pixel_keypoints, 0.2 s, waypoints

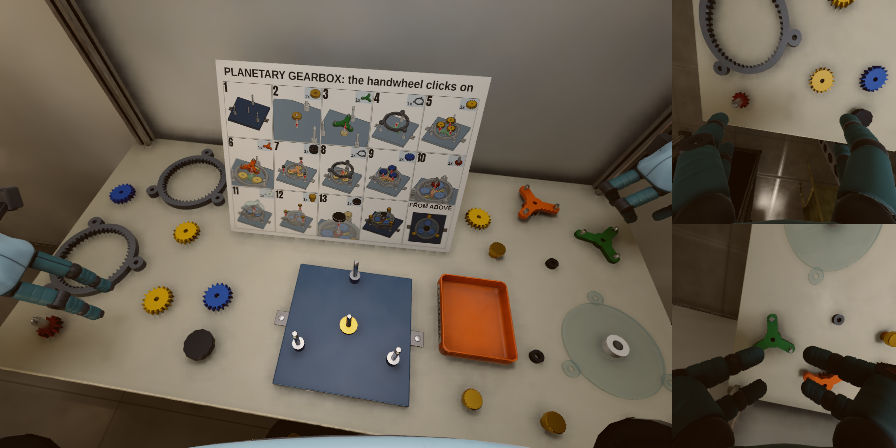R 490 -16 545, 0 64 77, -99 9 -7, 33, tips 19 -24 110, 19 24 109, -19 24 109, -19 -25 109. L -376 98 425, 0 57 82, 100 -2 1, 112, tips 19 66 131, 19 -66 131, -19 -66 131, -19 66 131. Base. Head -1 56. Camera 541, 0 -56 -83

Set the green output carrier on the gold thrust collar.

R852406528812484524780489525t500500500i500500500m500500500r500500500 L132545500r500500500 B500500500
